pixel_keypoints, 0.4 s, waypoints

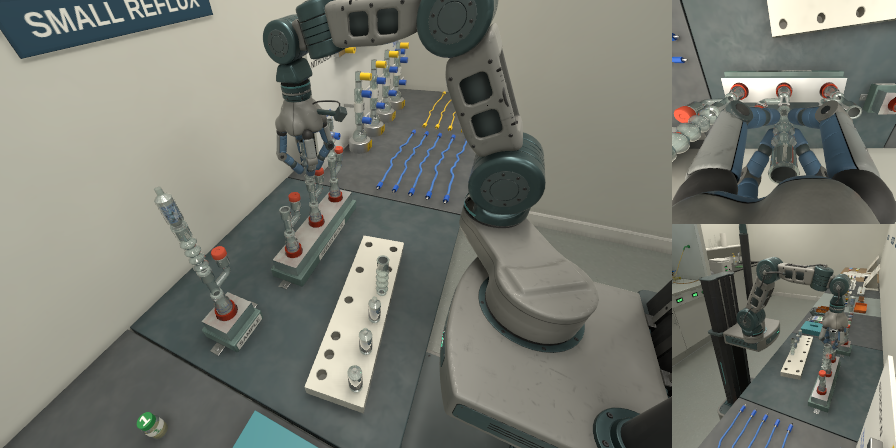R -67 -140 717, 7 75 66, -94 27 -20, 22, tips 0 -20 156, 21 0 156, 0 20 156, -21 0 156. Base. Camera 604, -7 -75 -66

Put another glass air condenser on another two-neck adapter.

R464340502482408503461416500t500493500i508500500m500508500r492500500 B500500500
